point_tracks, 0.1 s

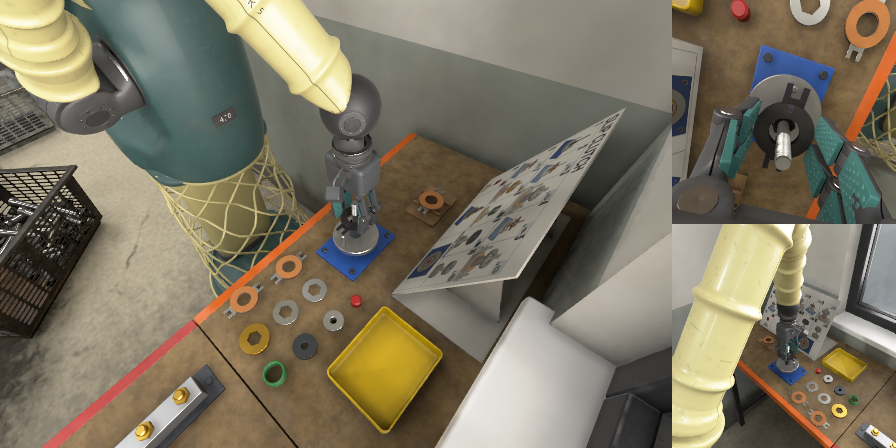R 37 -22 614, 7 61 79, -74 -50 46, 55. Base. Camera 588, -7 -61 -79
0: (351.8, 166.4, 0.519)
1: (368.5, 221.4, 0.596)
2: (339.6, 203.1, 0.631)
base: (0.000, 0.000, 0.000)

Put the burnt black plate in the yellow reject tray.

0: (351.7, 163.8, 0.514)
1: (367.4, 218.9, 0.593)
2: (340.5, 202.0, 0.625)
